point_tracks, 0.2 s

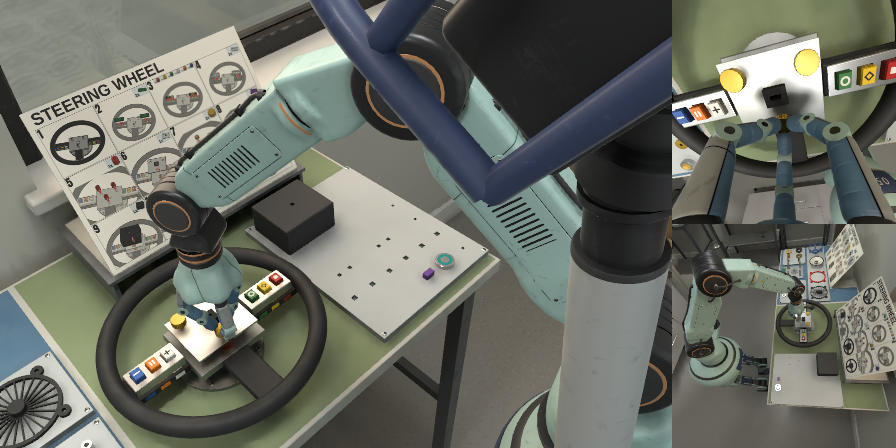R -174 150 927, 5 73 68, 100 -4 -2, 11, tips 0 -12 144, 12 5 145, -12 8 145. Base. Camera 823, -5 -73 -68
0: (204.7, 268.1, 0.846)
1: (209.9, 322.4, 0.928)
2: (230.0, 321.7, 0.927)
3: (0.000, -0.012, 0.144)
4: (0.012, 0.005, 0.145)
5: (-0.012, 0.008, 0.145)
base: (0.000, 0.000, 0.000)

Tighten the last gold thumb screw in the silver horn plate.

0: (204.3, 269.3, 0.847)
1: (212.9, 323.5, 0.928)
2: (226.3, 322.9, 0.928)
3: (0.000, -0.012, 0.145)
4: (0.008, 0.004, 0.143)
5: (-0.007, 0.004, 0.142)
